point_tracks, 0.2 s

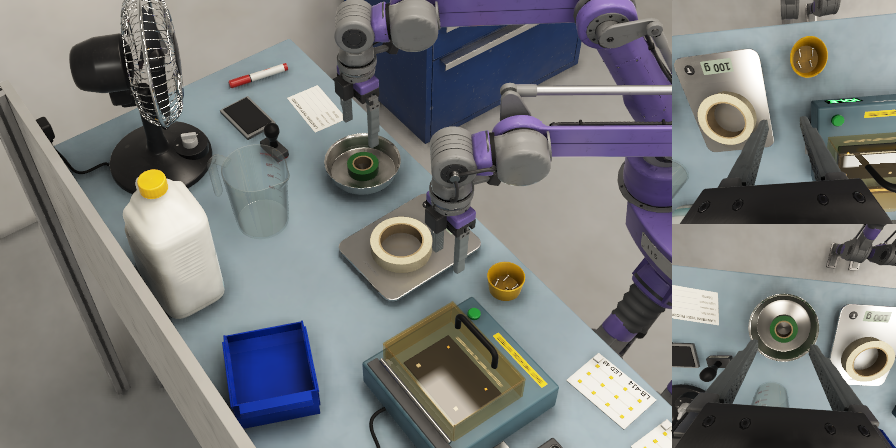R 46 -182 1802, 6 65 76, 55 61 -57, 75. L 191 53 1616, 6 65 76, 56 61 -56, 46. Camera 1383, -6 -65 -76
0: (356.8, 78.2, 1.712)
1: (345.4, 113.1, 1.829)
2: (373.8, 141.0, 1.775)
10: (449.7, 207.7, 1.524)
11: (459.7, 266.6, 1.597)
12: (435.4, 242.1, 1.634)

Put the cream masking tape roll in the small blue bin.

10: (473.7, 223.3, 1.498)
11: (483.0, 282.5, 1.570)
12: (457.7, 257.3, 1.607)
